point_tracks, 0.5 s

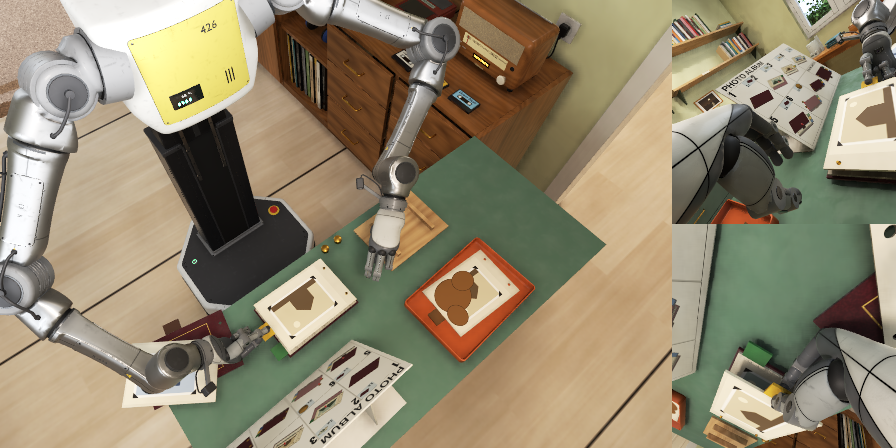R -169 256 1068, 82 -49 30, -4 48 88, 0, tips 18 44 132, 18 57 133, 7 49 68, -12 47 60. L 92 102 1080, -8 76 65, 18 -63 76, 36, tips 14 -24 134, 26 -76 135, 7 -77 135, -11 -44 71. Base. Camera 1108, 1 -49 -87
0: (219.3, 358.9, 1.031)
1: (263.9, 328.8, 1.059)
2: (264.8, 331.0, 1.076)
3: (0.018, 0.044, 0.132)
4: (0.018, 0.057, 0.133)
5: (0.007, 0.049, 0.068)
6: (-0.012, 0.047, 0.060)
10: (380.5, 228.0, 1.002)
11: (374.5, 257.1, 1.101)
12: (371.8, 273.4, 1.059)
13: (0.014, -0.024, 0.134)
14: (0.026, -0.076, 0.135)
15: (0.007, -0.077, 0.135)
16: (-0.011, -0.044, 0.071)
base: (0.000, 0.000, 0.000)

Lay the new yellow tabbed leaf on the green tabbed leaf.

0: (219.8, 357.9, 1.029)
1: (264.8, 328.3, 1.061)
2: (265.3, 330.7, 1.078)
3: (0.022, 0.084, 0.107)
4: (0.028, 0.016, 0.104)
5: (0.007, 0.048, 0.068)
6: (-0.011, 0.046, 0.060)
10: (380.5, 228.0, 1.002)
11: (374.4, 257.1, 1.101)
12: (371.8, 273.4, 1.059)
13: (0.014, -0.024, 0.135)
